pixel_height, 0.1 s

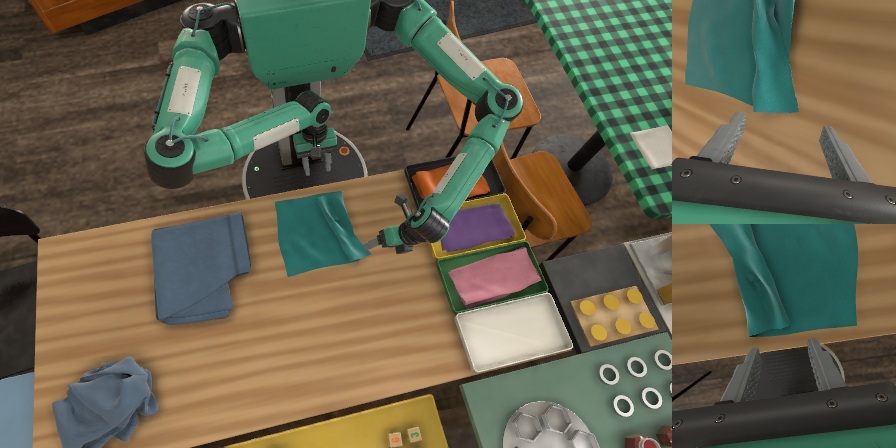R -15 1129 680, 6 97 -25, -97 0 -25, 50. L 167 1209 479, -49 87 8, 85 45 26, 80. Base. Camera 1293, 3 91 41, 100 -3 0

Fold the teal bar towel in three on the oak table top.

R316167164 L385244075494501517493
